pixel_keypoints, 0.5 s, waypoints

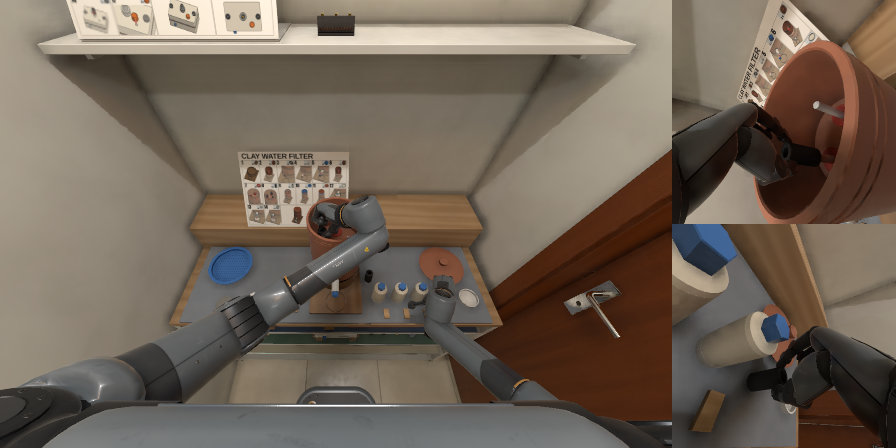R 395 259 829, 45 58 67, 25 -81 53, 12, tips 15 26 124, 25 65 125, 6 44 72, -13 41 64. L -45 19 704, -44 64 63, 41 77 -50, 12, tips 16 -25 124, 25 -64 125, 6 -45 63, -14 -43 56. Base. Head 0 50. Camera 876, 0 -64 -77

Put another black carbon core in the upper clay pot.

R600583500605607504605598496t503512497i499489498m500500495r500500495 L502477527486518528484510519t502489498i499510497m500500500r500500500 B500500500 E501500
